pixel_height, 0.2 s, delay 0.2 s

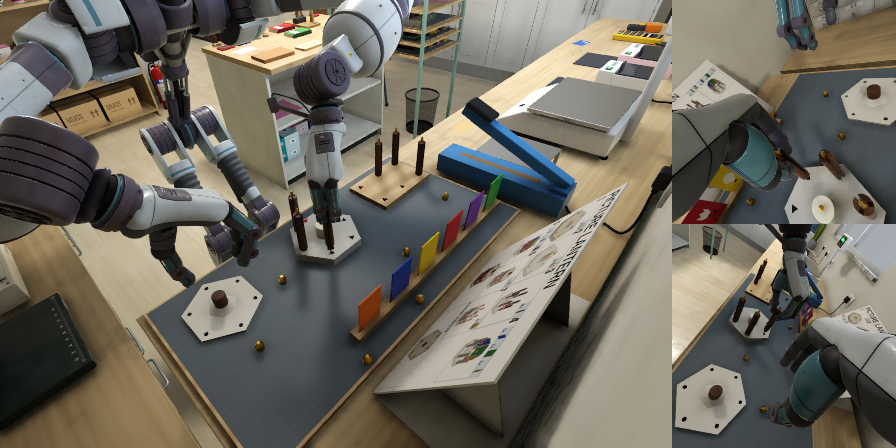R -214 396 376, 0 100 0, 82 0 57, 62, tips 21 17 153, 30 99 155, 5 99 155. L -52 463 569, 0 100 -1, -11 1 99, 8, tips 21 -42 153, 30 -73 154, 6 -67 154. Base. Camera 610, -4 66 75, 100 7 0

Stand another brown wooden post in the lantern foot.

R212262214500500500501t500500500i500499500 L324211144499500500492t502483494i499514494m501503499 B500500500
